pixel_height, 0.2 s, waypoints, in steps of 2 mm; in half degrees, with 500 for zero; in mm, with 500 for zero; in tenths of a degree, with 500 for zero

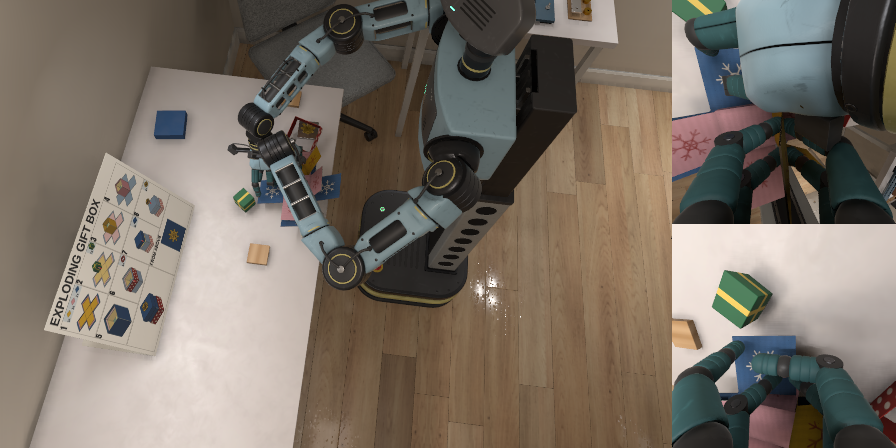R -160 1262 630, 5 97 -24, 12 24 96, 15, tips 19 -49 131, 19 -18 103, -19 13 130, -19 -9 131. L -89 1187 636, 10 94 33, 10 -34 94, 0, tips 18 5 128, 19 -6 130, -19 -3 129, -19 7 130. Base. Camera 2118, 2 93 37, 100 -2 0

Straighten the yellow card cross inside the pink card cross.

R267180426500500501500t500500500i500500500m500498502r500500499 L291164466501500501500t500481487i501529480m501531478r501463469 B500500500
